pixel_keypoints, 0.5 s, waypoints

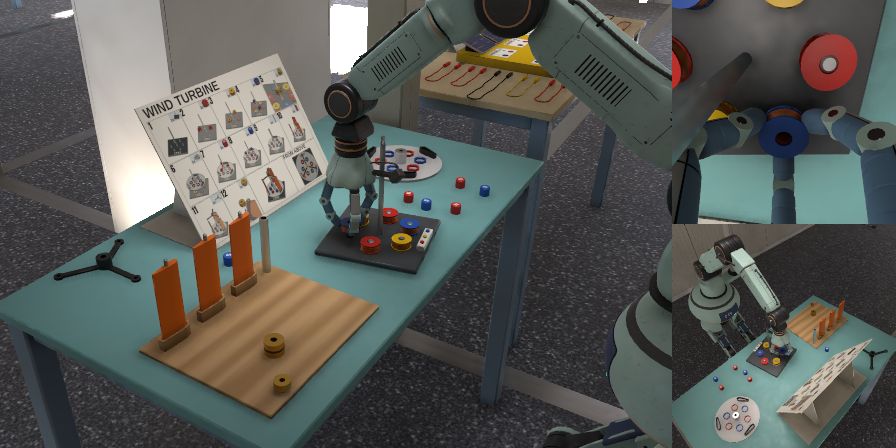R 28 -3 1331, 0 87 50, -77 32 -55, 31, tips 0 -24 147, 20 12 146, -20 11 146. Base. Camera 713, 0 -86 -50

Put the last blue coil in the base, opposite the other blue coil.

R514421505520500502506509508t500514494i484489491m514490493
